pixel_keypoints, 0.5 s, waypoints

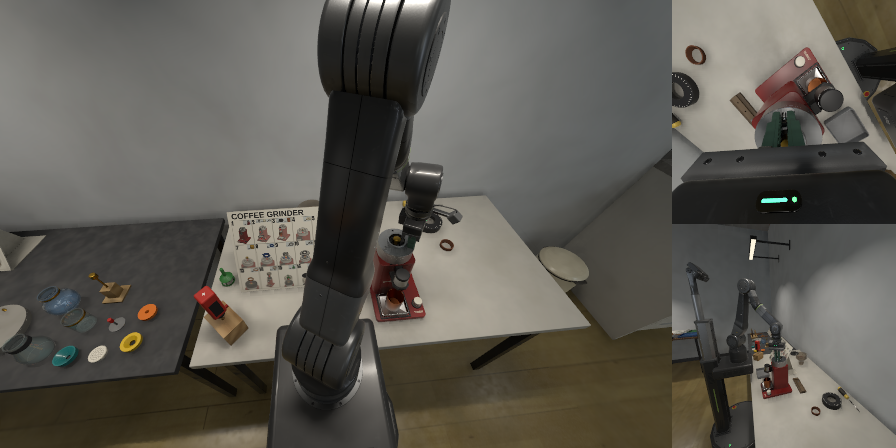R 225 55 716, 9 69 72, -46 67 -59, 8. Base. Camera 817, 0 -69 -72

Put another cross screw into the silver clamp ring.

R585483495577520500574533492 B500500500
